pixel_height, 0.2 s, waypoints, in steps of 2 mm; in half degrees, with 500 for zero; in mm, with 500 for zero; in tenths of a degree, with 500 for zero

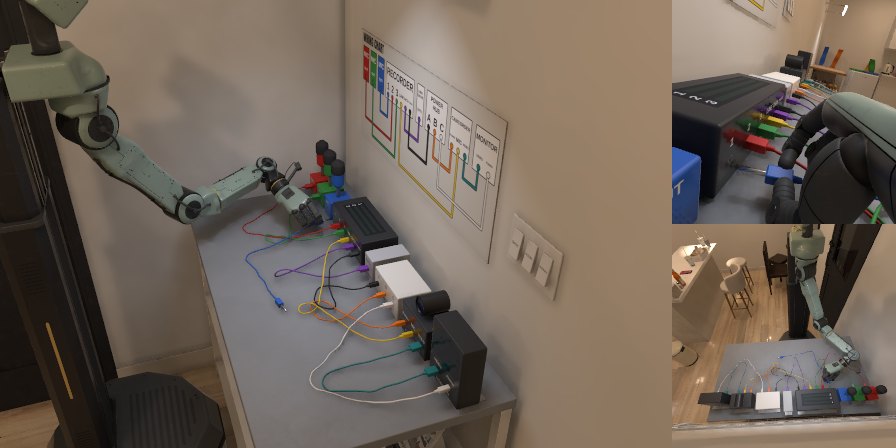R -73 1067 1750, 55 82 -15, 30 -35 -89, 1, tips 22 41 128, 27 69 131, 8 54 76, -13 52 67. Base. Camera 1894, -1 52 85, 100 1 0

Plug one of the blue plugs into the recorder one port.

R318224414500504499499t502515492i500486492m500500500r500499500 B500500500
